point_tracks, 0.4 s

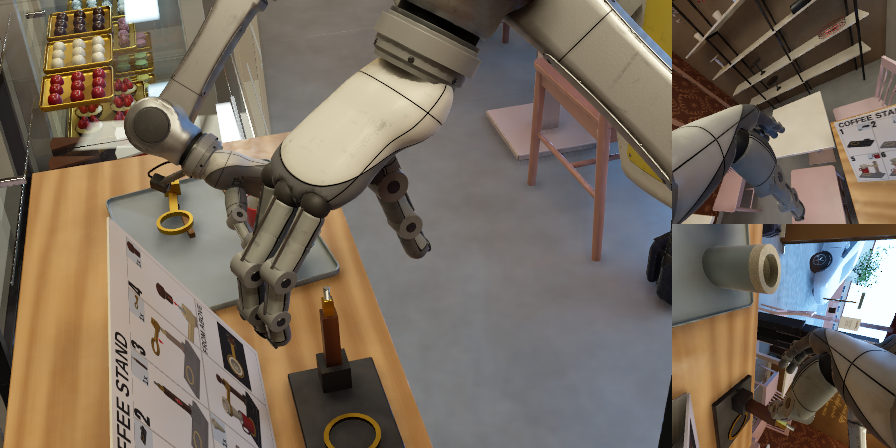R -72 30 1267, 39 87 -30, 86 -22 46, 52, tips 13 17 134, 25 85 135, 7 85 135, -11 43 71. L 1 31 634, 7 81 58, 83 -37 42, 104, tips 9 10 133, 25 -112 135, 7 -113 135, -11 -113 131. Base. Camera 899, -7 -81 -58
0: (248.8, 168.8, 1.303)
1: (257.3, 251.8, 1.250)
2: (304.6, 239.2, 1.283)
3: (0.013, 0.017, 0.134)
4: (0.025, 0.085, 0.135)
5: (0.007, 0.085, 0.135)
6: (-0.011, 0.043, 0.071)
10: (322.5, 111.7, 0.564)
11: (409.4, 234.7, 0.660)
12: (256.6, 307.4, 0.608)
13: (0.009, 0.010, 0.133)
14: (0.025, -0.112, 0.135)
15: (0.007, -0.113, 0.135)
16: (-0.011, -0.113, 0.131)
base: (0.000, 0.000, 0.000)

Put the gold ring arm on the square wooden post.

0: (215.0, 134.9, 1.337)
1: (230.2, 217.6, 1.300)
2: (269.1, 205.3, 1.348)
4: (0.025, 0.084, 0.135)
5: (0.007, 0.084, 0.135)
6: (-0.011, 0.044, 0.071)
10: (322.4, 112.0, 0.564)
11: (409.4, 234.8, 0.660)
12: (256.5, 307.7, 0.608)
